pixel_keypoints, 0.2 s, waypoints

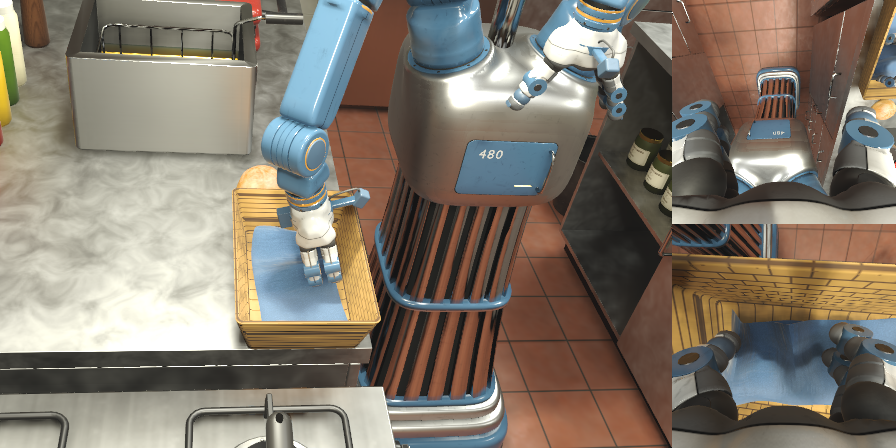R -25 39 1182, 14 66 73, 13 72 -68, 83, tips 0 -54 116, 15 52 118, -15 52 117. L 324 -175 1054, -12 77 63, -98 -2 -17, 115, tips 0 72 116, 15 -71 117, -15 -71 117. Camera 825, 12 -77 -63

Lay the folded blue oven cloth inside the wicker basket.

R469461512478507510485580505t500498500i500502500m500502500 L757194500
